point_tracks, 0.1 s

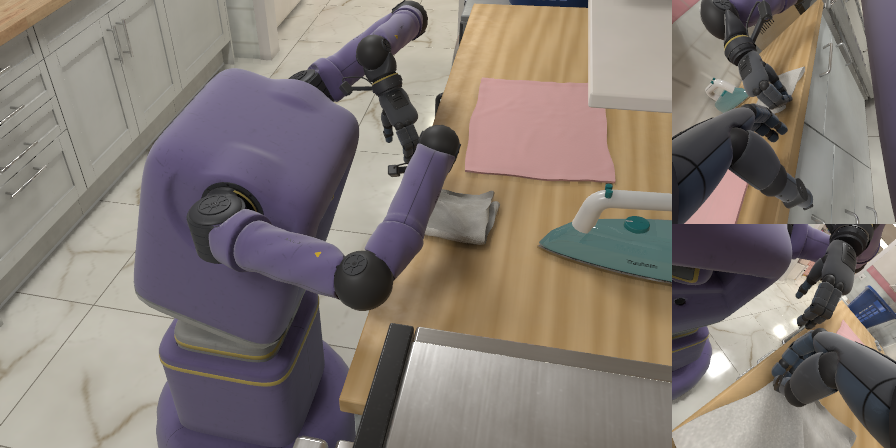R 171 -53 1395, 7 80 60, 0 -60 80, 0, tips 18 38 103, 26 48 105, 7 48 105. L 135 -164 1493, 15 75 64, -46 -52 72, 75, tips 17 5 106, 26 -86 107, 7 -86 107. Camera 1730, -6 -79 -61
0: (422.0, 143.9, 1.323)
1: (422.2, 199.2, 1.387)
2: (421.1, 193.4, 1.403)
3: (0.018, 0.038, 0.103)
4: (0.026, 0.048, 0.105)
5: (0.007, 0.048, 0.105)
10: (393.1, 96.1, 1.416)
11: (387.2, 135.7, 1.527)
12: (411.0, 155.3, 1.459)
13: (0.017, 0.005, 0.106)
14: (0.026, -0.086, 0.107)
15: (0.007, -0.086, 0.107)

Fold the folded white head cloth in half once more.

0: (421.5, 138.1, 1.315)
1: (421.7, 194.0, 1.379)
2: (420.7, 188.2, 1.395)
3: (0.018, 0.043, 0.100)
4: (0.026, 0.042, 0.102)
5: (0.007, 0.046, 0.105)
10: (392.9, 95.9, 1.416)
11: (387.1, 135.6, 1.527)
12: (410.9, 155.1, 1.459)
14: (0.026, -0.085, 0.107)
